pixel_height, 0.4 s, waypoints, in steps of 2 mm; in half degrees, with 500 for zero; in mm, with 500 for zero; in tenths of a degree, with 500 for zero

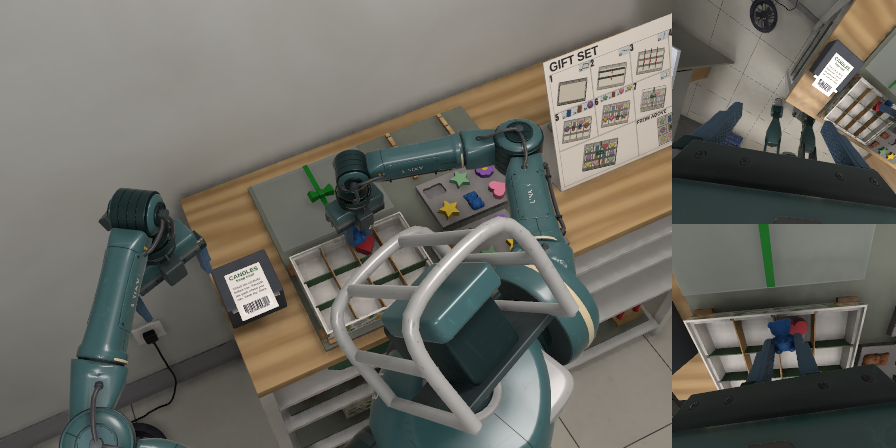R -40 1206 833, 0 100 0, 84 0 54, 28. L -323 957 569, 0 100 0, 72 0 70, 110. Base. Camera 2147, -6 81 58, 100 7 0

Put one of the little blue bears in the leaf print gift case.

R340248467500515500490 L175288594
